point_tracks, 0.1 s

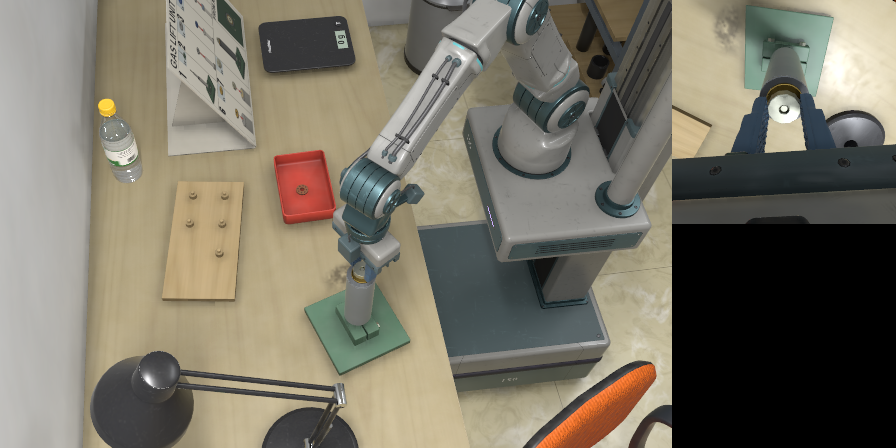R 45 70 1288, -2 54 84, 63 66 -41, 28. Camera 1341, 2 -55 -83
0: (365.7, 226.6, 1.187)
1: (352.9, 255.5, 1.298)
2: (371.6, 275.3, 1.278)

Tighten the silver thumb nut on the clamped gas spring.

0: (365.1, 227.8, 1.187)
1: (359.6, 261.6, 1.293)
2: (362.1, 271.9, 1.282)
